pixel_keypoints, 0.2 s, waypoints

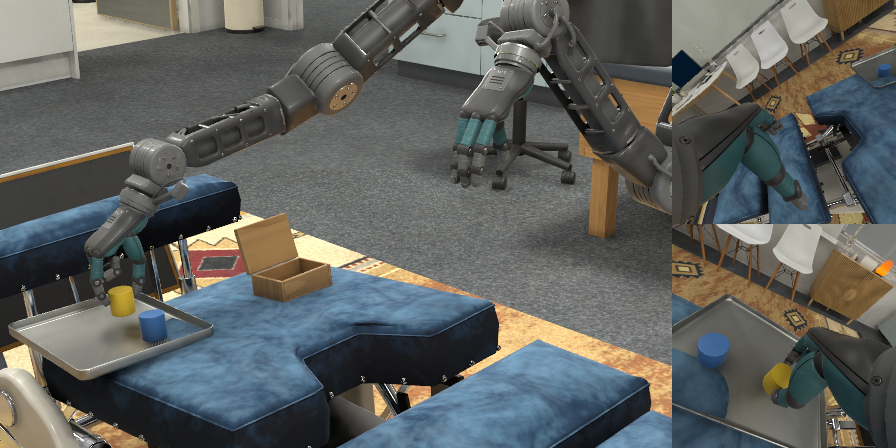R -348 113 1775, 11 96 25, -84 23 -49, 21, tips 15 22 124, 15 72 125, 6 44 65, -10 42 58. L 204 -82 1530, 2 94 35, 62 -29 73, 96, tips 15 12 123, 21 -106 124, 4 -106 125, -13 -107 122. Base. Camera 1270, -2 -94 -35

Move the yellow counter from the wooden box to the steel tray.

R273507502292610500278616504t501507499i501494499m500500500r500500500 L646285500665396500622427500 B500500500
